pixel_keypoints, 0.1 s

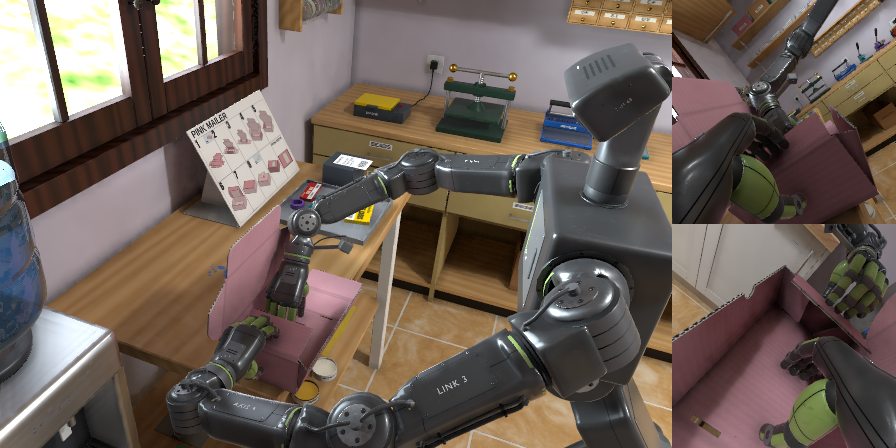R -92 219 1189, -3 87 50, -29 47 -84, 70, tips 15 5 124, 21 90 125, 4 89 125, -12 90 122, -27 91 109. L -135 244 1037, 22 29 93, -31 92 -21, 57, tips 15 -12 124, 21 -83 126, 4 -84 125, -13 -82 122, -27 -84 110. Base. Camera 1644, 5 -85 -52

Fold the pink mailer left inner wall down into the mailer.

R458586503465634501452670506t500502500i500500500m501499501r500500500l500502499 L407681512423722506437669509t500499500i500501500m499503501r500500500l500500500 B500500500
